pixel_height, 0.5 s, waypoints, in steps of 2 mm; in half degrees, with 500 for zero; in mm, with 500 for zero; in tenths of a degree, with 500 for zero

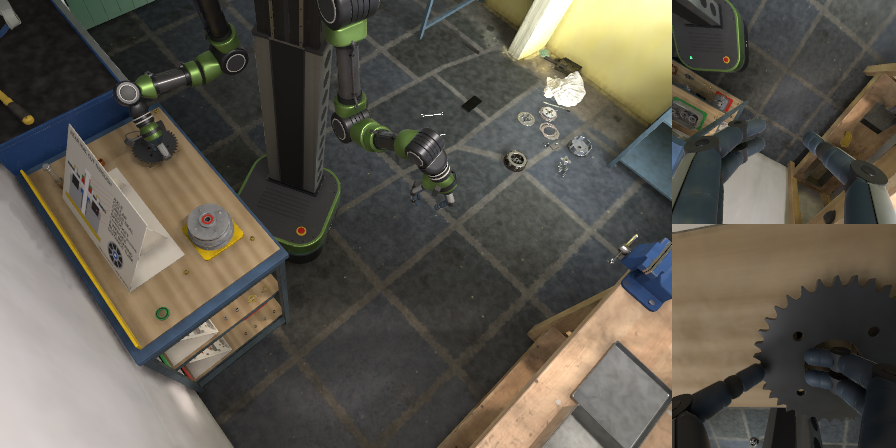R -502 1277 881, 5 100 -6, -65 8 75, 37, tips 0 -27 128, 12 27 131, -12 27 131. L 344 1082 618, 0 100 0, 93 0 -37, 40, tips 0 29 145, 12 -28 147, -12 -28 146. Base. Camera 2176, 6 89 45, 100 -7 0

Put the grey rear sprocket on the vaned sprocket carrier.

R158144486499487499485t500516492i500486495m500486495 L427202547500500500501t500500500i500500500m500500500 B500500500
